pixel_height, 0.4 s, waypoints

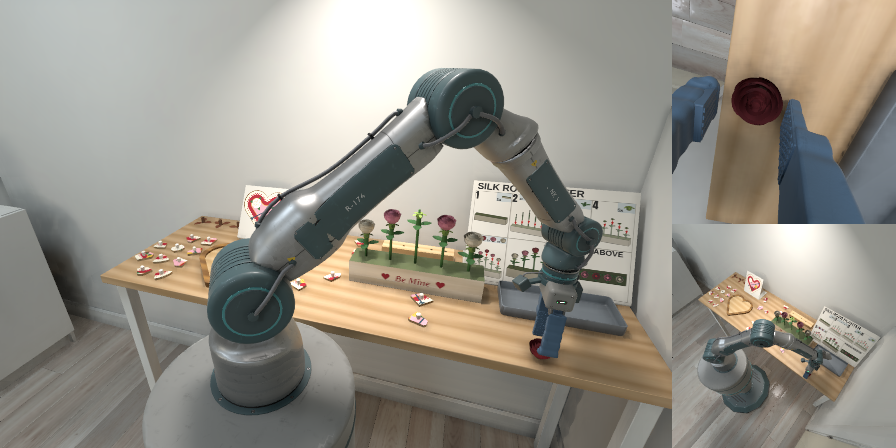R 446 555 620, 0 100 0, 32 0 95, 57. Base. Camera 600, -1 41 91, 100 2 0

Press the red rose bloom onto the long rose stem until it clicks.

R539341020500500499491 B500500500
